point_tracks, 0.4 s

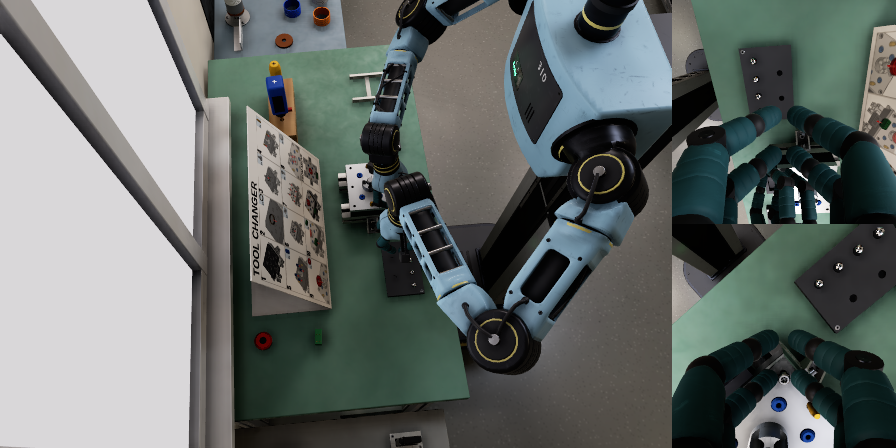R 144 -52 1299, 23 57 79, -57 74 -37, 6, tips 19 -11 131, 19 11 131, -19 13 131, -19 -13 131. L 132 38 1156, 2 41 91, -100 2 2, 3, tips 19 10 131, 19 -10 131, -19 -9 131, -19 10 131. Base. Camera 2106, -2 -41 -91
0: (386.9, 169.4, 1.204)
1: (397.2, 197.5, 1.304)
2: (391.5, 205.3, 1.295)
3: (0.019, -0.011, 0.131)
4: (0.019, 0.011, 0.131)
5: (-0.019, 0.013, 0.131)
6: (-0.019, -0.013, 0.131)
10: (401.0, 216.9, 1.047)
11: (390.6, 240.6, 1.157)
12: (401.5, 240.4, 1.156)
13: (0.019, 0.010, 0.131)
14: (0.019, -0.010, 0.131)
15: (-0.019, -0.009, 0.131)
16: (-0.019, 0.010, 0.131)
base: (0.000, 0.000, 0.000)

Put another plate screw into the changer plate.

0: (386.9, 169.4, 1.204)
1: (398.6, 195.5, 1.307)
2: (390.1, 207.3, 1.292)
3: (0.019, -0.017, 0.131)
4: (0.019, 0.017, 0.131)
5: (-0.019, 0.018, 0.131)
6: (-0.019, -0.018, 0.131)
10: (401.0, 216.9, 1.047)
11: (390.7, 240.7, 1.157)
12: (401.5, 240.4, 1.156)
13: (0.019, 0.010, 0.130)
14: (0.019, -0.009, 0.131)
